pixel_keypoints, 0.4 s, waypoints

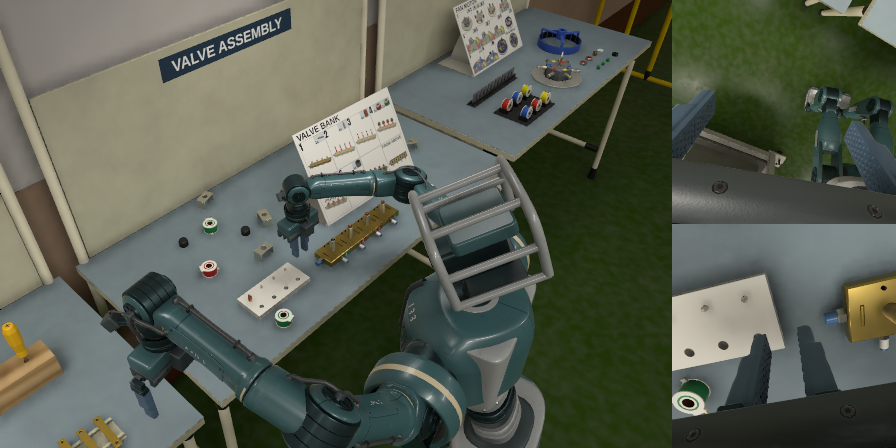R -99 70 1634, 1 75 66, 68 -49 55, 24. L -267 264 989, 0 75 66, 48 -58 66, 110. Base. Camera 2039, 0 -75 -66

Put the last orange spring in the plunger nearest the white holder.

R413533451411588453424575454 L327667500 B500500500
